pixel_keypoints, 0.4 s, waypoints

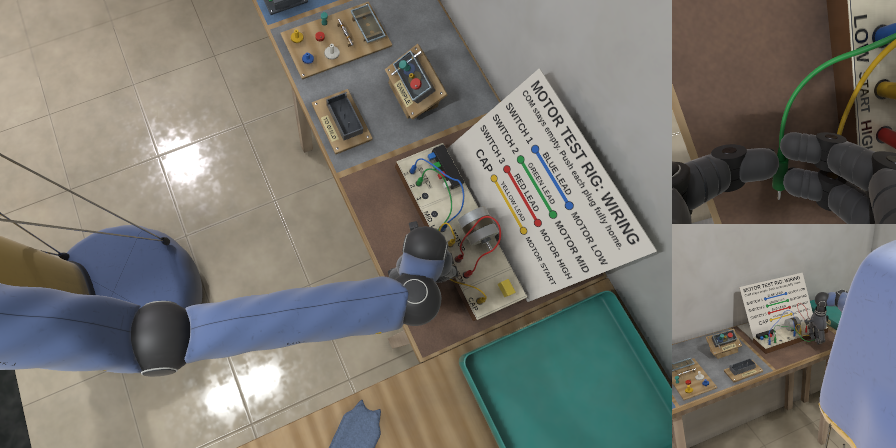R 200 116 1059, 17 28 94, 97 -20 -11, 2, tips 0 -16 159, 15 7 160, -15 11 160. Base. Camera 1081, 0 -29 -96

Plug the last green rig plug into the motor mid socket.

R563547478577553476583554472t500514493i500489494m500487494 B500500500
